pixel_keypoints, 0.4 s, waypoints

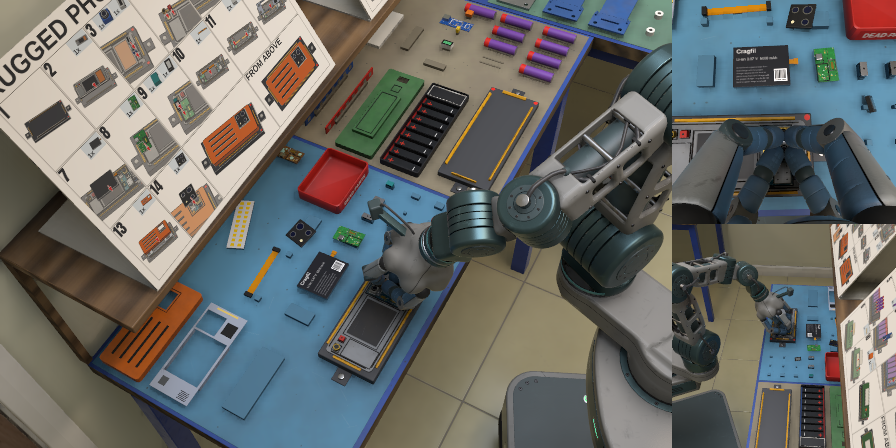R 80 81 1189, -36 31 88, 92 -6 39, 8, tips 0 -13 158, 13 0 157, 0 14 157, -14 0 157. Base. Camera 1061, -8 -58 -81

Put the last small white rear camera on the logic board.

R586545500545578501557576499t500507500i494500500m500500500r501500499 B500500500
